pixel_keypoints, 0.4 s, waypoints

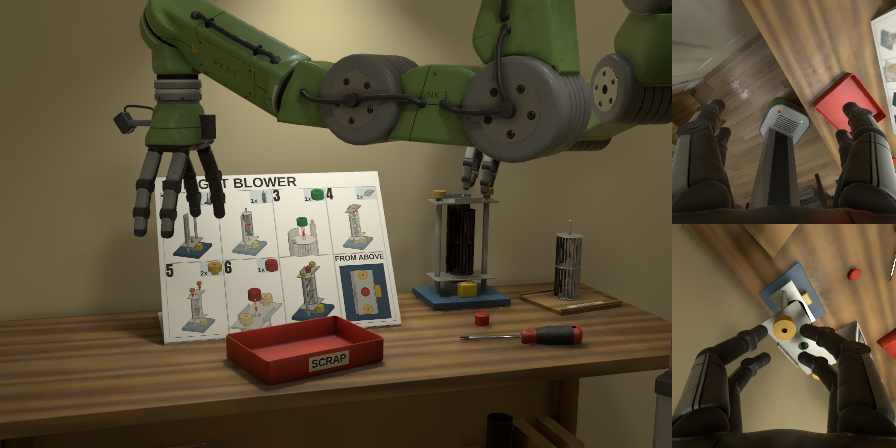R 283 -81 1649, -14 96 23, -34 17 -93, 35, tips 19 -25 146, 18 26 147, -18 25 146, -18 -25 146. L -202 -9 1090, 0 98 18, 30 -17 94, 126, tips 18 74 147, 18 -74 147, -18 -74 147, -18 74 147. Base. Camera 1298, 0 -98 -18

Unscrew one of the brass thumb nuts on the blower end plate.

R651348500657436495634437518t500500500i500500500m500500500r500500500 L343352500
